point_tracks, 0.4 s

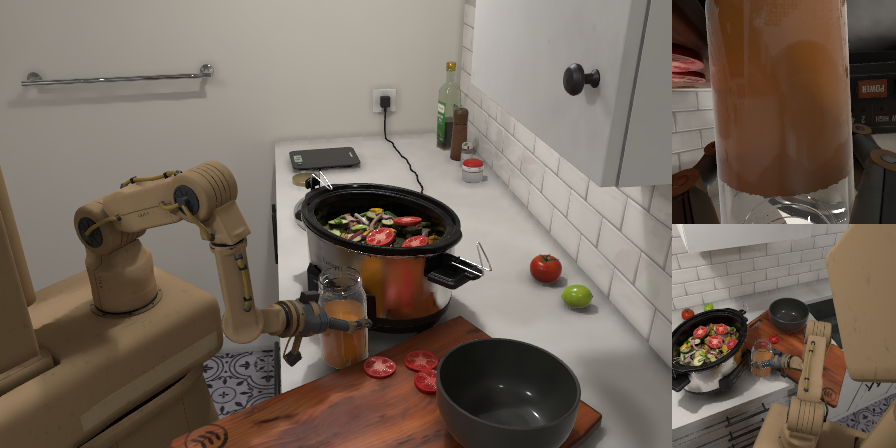R 21 157 1129, 72 3 69, -65 -32 69, 73, tips 0 -45 122, 10 44 123, -10 42 123. Camera 724, -3 -90 -43
0: (294.9, 316.9, 1.046)
1: (364.7, 323.0, 1.097)
2: (329.8, 301.1, 1.162)
3: (0.000, -0.045, 0.122)
4: (0.010, 0.044, 0.123)
5: (-0.010, 0.042, 0.123)

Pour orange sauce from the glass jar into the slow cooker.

0: (289.8, 282.0, 1.008)
1: (359.4, 288.2, 1.064)
2: (329.0, 270.8, 1.118)
3: (0.000, -0.016, 0.118)
4: (0.010, 0.018, 0.121)
5: (-0.010, 0.017, 0.120)
